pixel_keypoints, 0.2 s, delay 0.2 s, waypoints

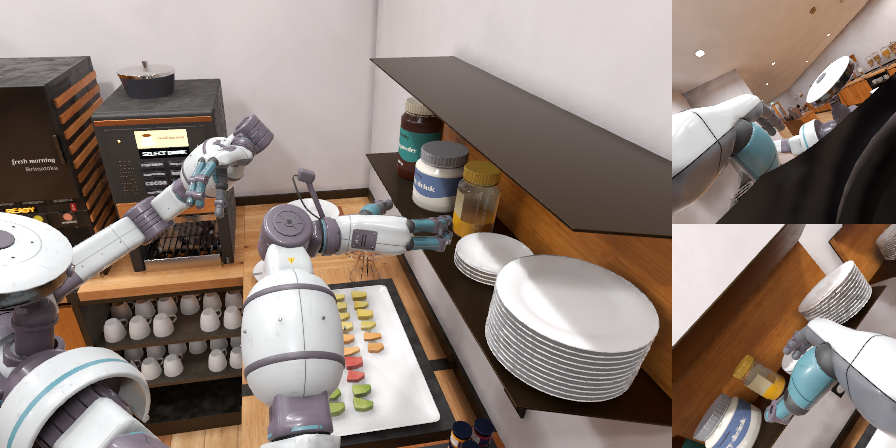R 143 -16 830, 60 -24 77, 80 32 -52, 100, tips 21 -2 153, 29 118 155, 5 118 155. L -301 -44 1058, -17 98 -14, 21 17 96, 100, tips 22 2 154, 30 -118 155, 6 -118 155. Camera 1110, 1 -86 -51

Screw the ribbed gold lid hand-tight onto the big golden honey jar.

done
